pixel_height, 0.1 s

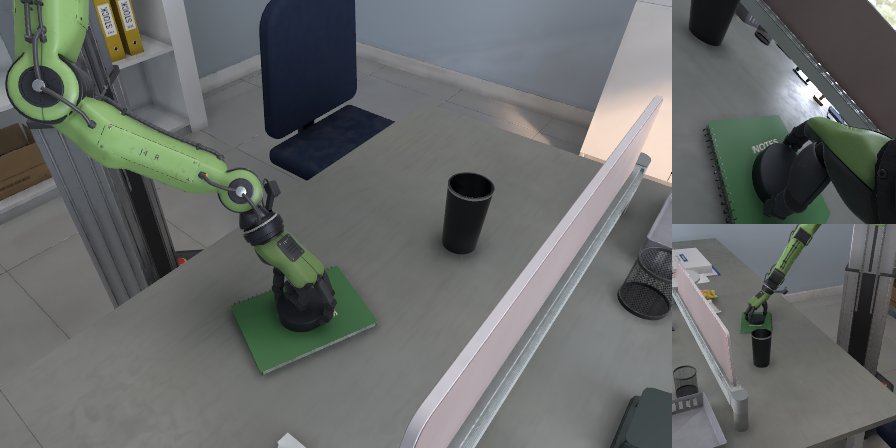R -65 642 537, -7 99 -12, 87 0 -49, 75, tips 15 4 125, 24 94 126, 6 94 125, -10 40 62. Camera 674, 0 65 76, 100 1 0

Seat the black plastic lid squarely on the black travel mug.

R300301037499499500485t502537494i499481500m500481498r500500497
